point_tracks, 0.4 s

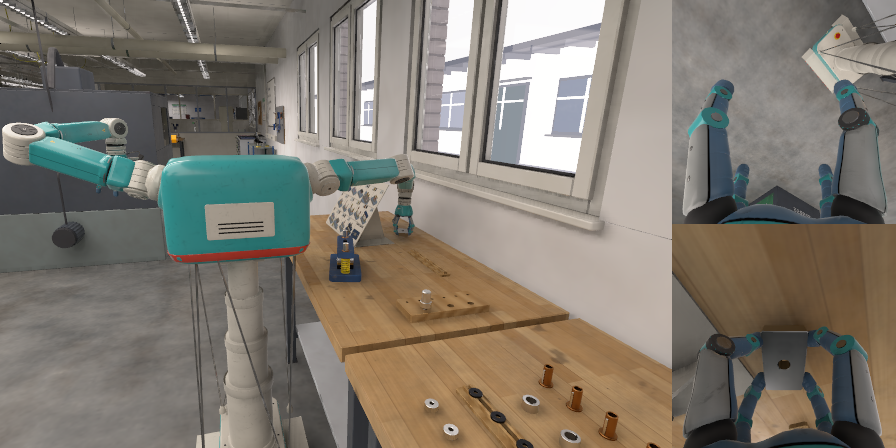R 307 33 1781, -1 97 25, 63 21 -75, 57, tips 0 -35 122, 36 0 123, 0 35 122, -36 0 122. L -769 -123 1389, -1 97 26, 97 -5 25, 126, tips 0 73 123, 73 0 123, 0 -73 123, -73 0 123. Base. Camera 529, 1 -97 -26
0: (403.3, 204.6, 1.751)
1: (395.6, 228.3, 1.810)
2: (408.3, 232.0, 1.752)
3: (0.000, -0.035, 0.122)
4: (0.036, 0.000, 0.123)
5: (0.000, 0.035, 0.122)
6: (-0.036, 0.000, 0.122)
10: (116.0, 154.9, 1.358)
11: (142.7, 188.1, 1.408)
12: (97.5, 189.4, 1.371)
13: (0.000, 0.073, 0.123)
14: (0.073, 0.000, 0.123)
15: (0.000, -0.073, 0.123)
16: (-0.073, 0.000, 0.123)
base: (0.000, 0.000, 0.000)

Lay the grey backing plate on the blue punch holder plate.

0: (404.1, 192.8, 1.736)
1: (397.0, 217.6, 1.788)
2: (408.0, 220.1, 1.745)
3: (0.000, 0.000, 0.104)
4: (-0.012, 0.000, 0.092)
5: (0.000, -0.012, 0.093)
6: (0.011, 0.000, 0.092)
10: (115.8, 154.9, 1.358)
11: (142.5, 188.2, 1.408)
12: (97.4, 189.5, 1.371)
